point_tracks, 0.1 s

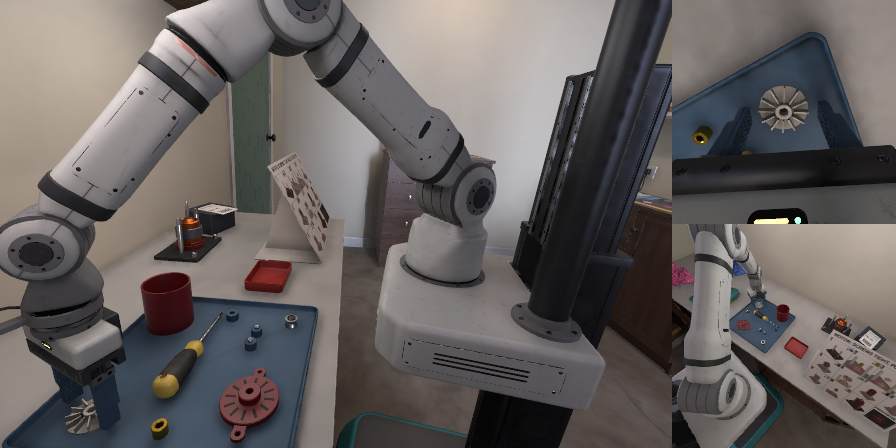R -315 228 399, -6 95 32, -90 -19 39, 70. Base. Camera 1164, 6 -95 -31
0: (68.7, 322.1, 0.361)
1: (110.5, 416.7, 0.381)
2: (68.6, 387.9, 0.416)
base: (0.000, 0.000, 0.000)

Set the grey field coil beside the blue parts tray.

0: (64.0, 300.1, 0.353)
1: (108.1, 398.6, 0.372)
2: (63.8, 369.5, 0.409)
